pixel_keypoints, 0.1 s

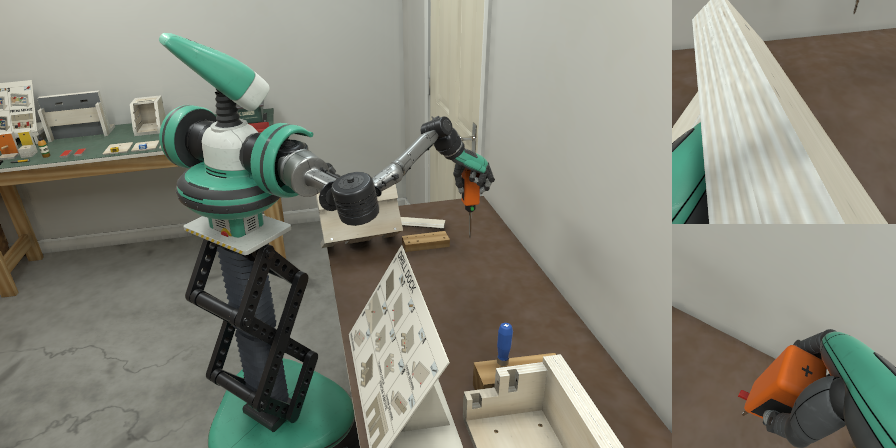R 374 -99 1511, 8 82 57, 100 -8 -2, 36, tips 15 21 124, 23 72 125, 6 73 125, -10 43 56, -22 42 51. L 83 2 1813, 11 98 -15, -99 10 -7, 13, tips 14 -29 124, 24 -58 126, 3 -57 124, -14 -56 121, -28 -54 108. Base. Camera 971, -8 -88 -48

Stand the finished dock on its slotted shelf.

R636386500625446500640444500t503534488i499486497m499481493r500500500l501499501 L520447500521499500527499500t503463483i497516494m500509495r501504499l500504499 B500500500
